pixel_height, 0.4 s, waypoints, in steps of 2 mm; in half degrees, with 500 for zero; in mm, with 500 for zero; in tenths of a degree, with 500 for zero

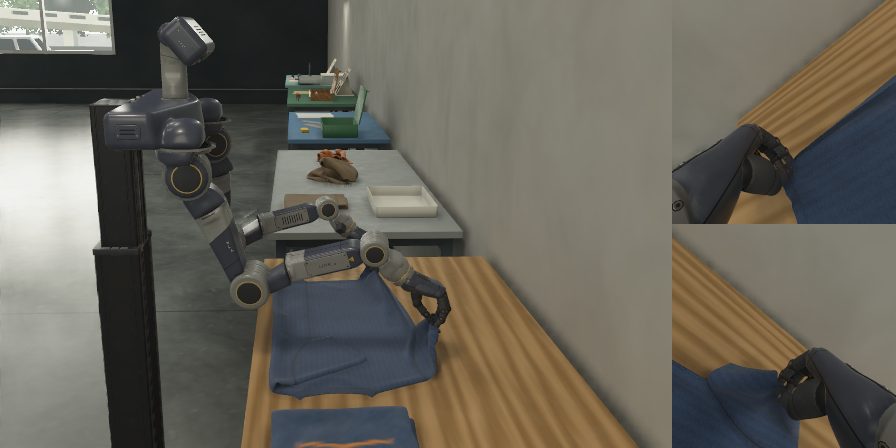R 233 677 1522, 15 99 1, 98 -15 10, 0, tips 17 47 121, 22 61 125, 4 57 124, -12 54 122, -27 56 110. L 117 719 1996, 13 99 1, -99 13 -10, 0, tips 18 -47 122, 22 -60 126, 4 -56 125, -12 -51 121, -28 -53 109. Base. Camera 1572, 0 28 96, 100 -1 0

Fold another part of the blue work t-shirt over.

R417310459501500492500t501518491i498484494m501495497r500500500l500500500 L367265430501500490500t501480490i497518493m500507496r500500500l500500500 B500500500
